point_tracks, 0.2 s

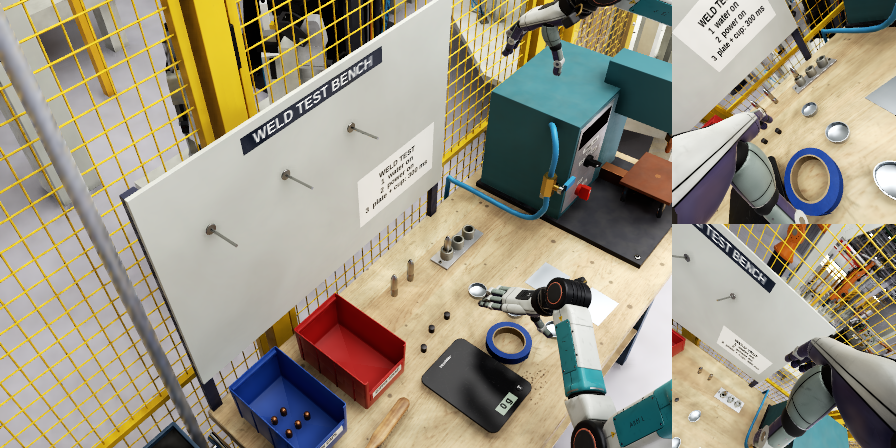R 393 -331 1310, 7 69 72, -73 -46 51, 93, tips 15 -10 122, 21 103 119, 4 105 123, -13 105 119, -28 101 98. L 439 229 1578, 7 69 72, 73 46 -51, 93, tips 14 37 105, 21 -130 99, 4 -132 103, -13 -133 99, -32 -124 77. Camera 2334, -7 -69 -72
0: (539.7, 2.7, 1.224)
1: (555.8, 68.0, 1.280)
2: (506.3, 49.6, 1.339)
3: (0.015, -0.010, 0.122)
4: (0.021, 0.103, 0.119)
5: (0.004, 0.105, 0.123)
6: (-0.013, 0.105, 0.119)
7: (-0.028, 0.101, 0.098)
10: (522.7, 286.7, 1.492)
11: (536.6, 330.1, 1.549)
12: (496.0, 305.4, 1.607)
13: (0.014, 0.037, 0.105)
14: (0.021, -0.130, 0.099)
15: (0.004, -0.132, 0.103)
16: (-0.013, -0.133, 0.099)
17: (-0.032, -0.124, 0.077)

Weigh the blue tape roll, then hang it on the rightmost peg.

10: (522.6, 288.3, 1.495)
11: (536.5, 331.6, 1.552)
12: (496.0, 306.8, 1.610)
13: (0.014, 0.035, 0.106)
14: (0.021, -0.128, 0.101)
15: (0.004, -0.130, 0.105)
16: (-0.013, -0.130, 0.101)
17: (-0.031, -0.122, 0.080)
